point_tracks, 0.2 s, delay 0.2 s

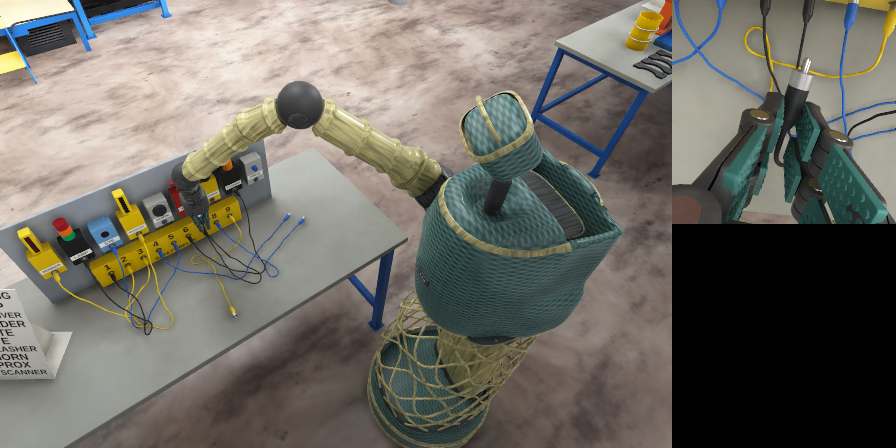R -465 -4 1552, -1 63 78, 89 -35 30, 13. Base. Camera 1433, 1 -65 -76
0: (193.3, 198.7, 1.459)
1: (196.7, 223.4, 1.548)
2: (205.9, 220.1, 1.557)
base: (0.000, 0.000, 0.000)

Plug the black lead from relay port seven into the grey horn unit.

0: (166.0, 212.4, 1.455)
1: (172.6, 236.0, 1.545)
2: (178.1, 233.5, 1.552)
